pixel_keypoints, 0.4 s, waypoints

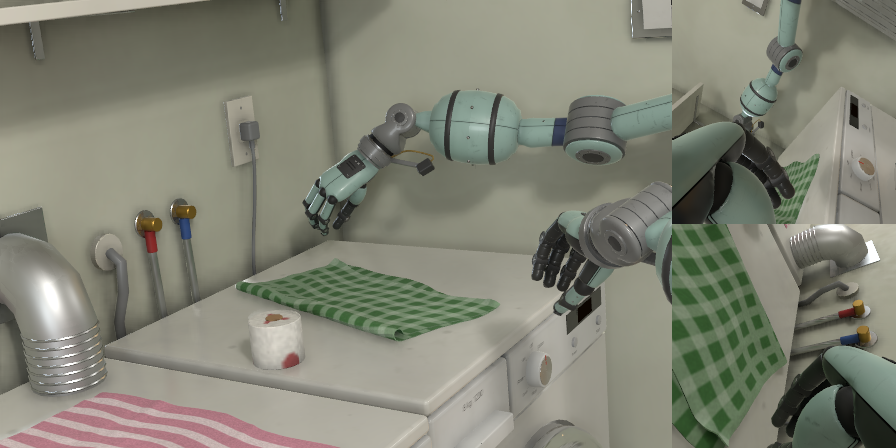R -9 2 1775, -26 73 64, -78 23 -58, 15, tips 15 32 125, 21 62 125, 4 62 125, -13 62 122. L 256 77 1162, -30 72 63, -11 63 -77, 25, tips 15 -27 124, 21 -67 125, 4 -66 125, -13 -67 122. Camera 501, -10 -97 -24

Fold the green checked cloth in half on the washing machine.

R514427505502503504483508502t500499500i500501500m500501500r500502500 L772486500724622499722578502t500500500i500499500m500500500
